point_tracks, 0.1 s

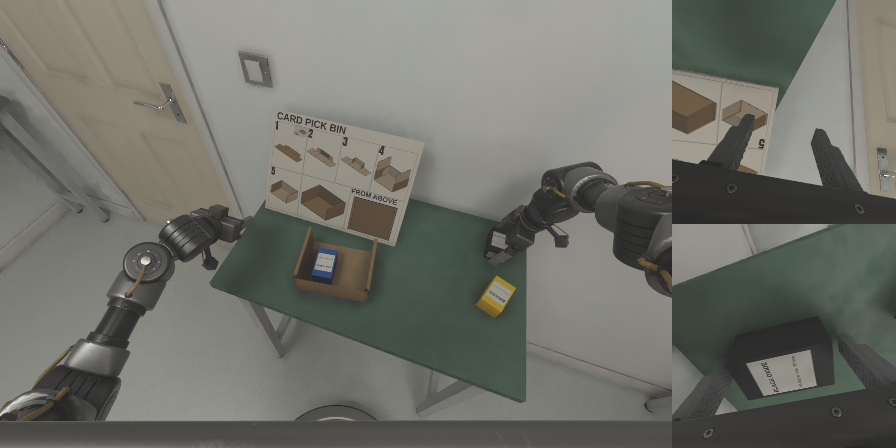R 458 58 876, -20 51 84, -42 73 -54, 110. L -264 -20 816, 17 -23 96, -95 -28 10, 62. Base. Head 0 53. Camera 1620, 0 -60 -80
0: (527.0, 222.0, 0.775)
1: (499.7, 226.8, 0.911)
2: (493.2, 261.8, 0.841)
10: (209.7, 226.7, 0.701)
11: (220.9, 211.3, 0.820)
12: (249.4, 219.9, 0.812)
base: (0.000, 0.000, 0.000)
head: (-0.001, 0.931)

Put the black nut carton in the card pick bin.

0: (526.9, 222.1, 0.775)
1: (498.8, 231.6, 0.901)
2: (494.1, 256.6, 0.851)
10: (209.6, 226.7, 0.701)
11: (220.9, 211.3, 0.820)
12: (249.4, 220.0, 0.811)
